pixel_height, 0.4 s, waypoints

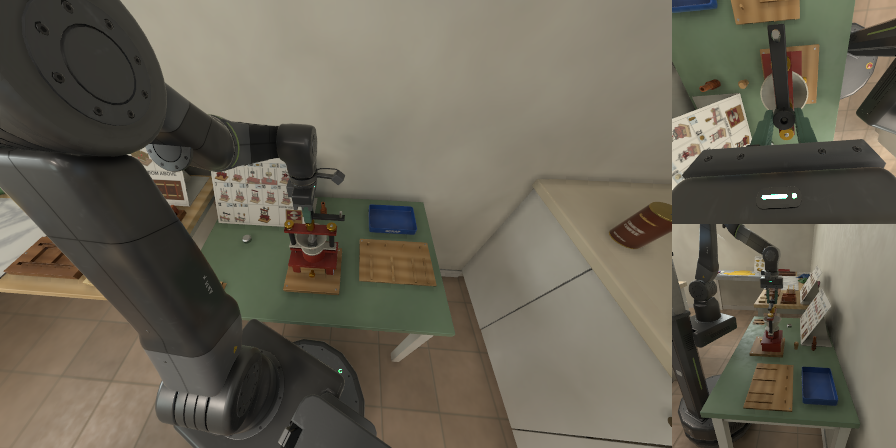R -80 484 438, 0 100 0, -6 0 -100, 29. Base. Head -61 50. Camera 776, 0 77 64, 100 0 0

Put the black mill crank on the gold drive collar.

R308214286500500500490 B500500500
